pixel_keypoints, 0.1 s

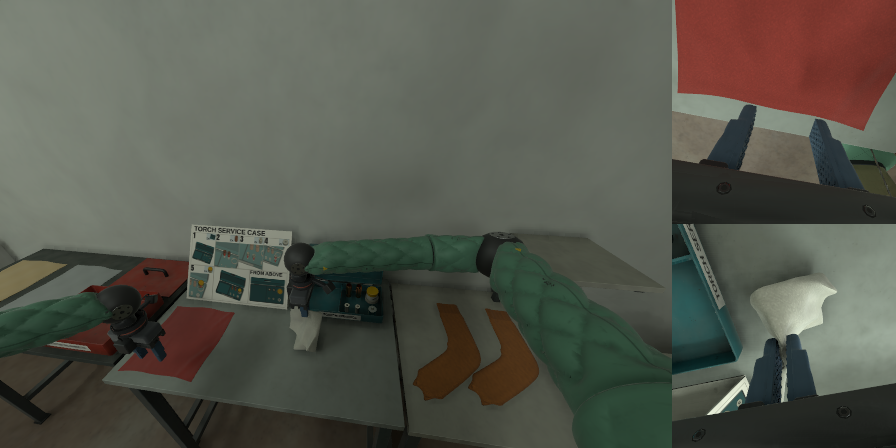R -96 275 706, 0 87 49, -14 49 -86, 7. L -527 373 641, 0 87 49, 99 6 -11, 50. Camera 717, 0 -87 -49

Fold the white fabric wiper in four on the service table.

R470582516473621509472627521 L298652500
